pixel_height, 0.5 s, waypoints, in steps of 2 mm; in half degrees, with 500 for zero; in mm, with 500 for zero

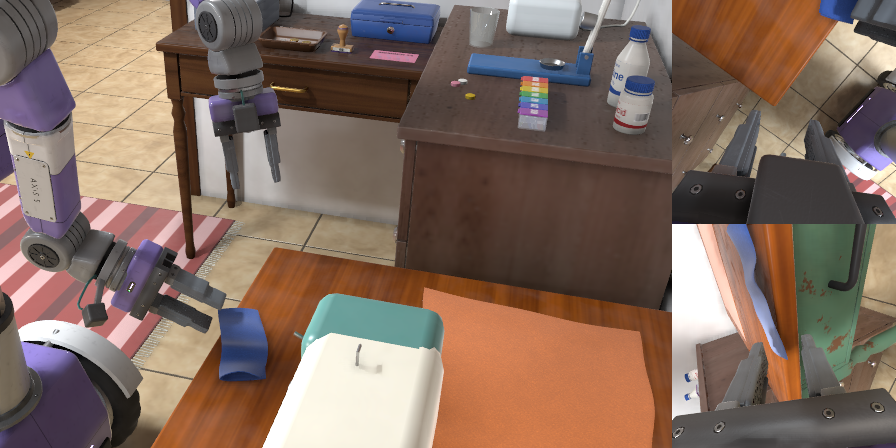R -158 619 799, 88 47 -6, -47 88 3, 38. L -106 492 964, 15 98 -15, -97 12 -19, 50. Camera 1390, 2 51 86, 100 -3 0

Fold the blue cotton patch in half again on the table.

R220311385500500500462 L254175449
